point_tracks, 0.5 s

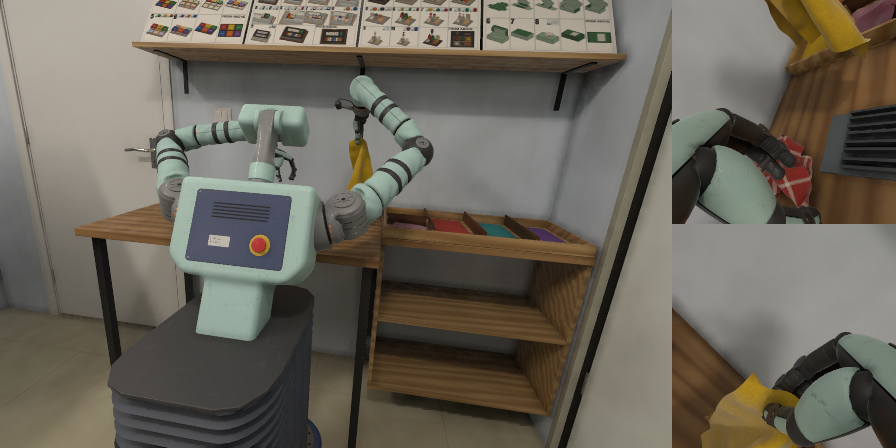R 79 -299 1204, -4 94 33, 16 -32 93, 0, tips 13 37 102, 17 49 105, 4 46 104. L -181 -167 1199, 1 95 33, -75 23 -62, 35, tips 13 -15 104, 18 -63 105, 3 -63 106. Base. Camera 1158, 6 -96 -27
0: (358.9, 106.3, 1.164)
1: (356.4, 141.4, 1.195)
2: (357.0, 140.9, 1.213)
3: (0.013, 0.037, 0.102)
4: (0.017, 0.049, 0.105)
5: (0.004, 0.046, 0.104)
10: (282.9, 143.2, 1.160)
11: (278.6, 178.1, 1.182)
12: (291.4, 176.0, 1.216)
13: (0.013, -0.015, 0.104)
14: (0.018, -0.063, 0.105)
15: (0.003, -0.063, 0.106)
base: (0.000, 0.000, 0.000)

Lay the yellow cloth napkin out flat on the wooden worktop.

0: (351.3, 82.6, 1.093)
1: (348.9, 120.6, 1.126)
2: (349.1, 120.3, 1.145)
3: (0.015, 0.046, 0.099)
4: (0.017, 0.042, 0.102)
5: (0.004, 0.043, 0.102)
10: (282.8, 143.2, 1.160)
11: (278.5, 178.1, 1.182)
12: (291.3, 176.0, 1.216)
15: (0.003, -0.064, 0.105)
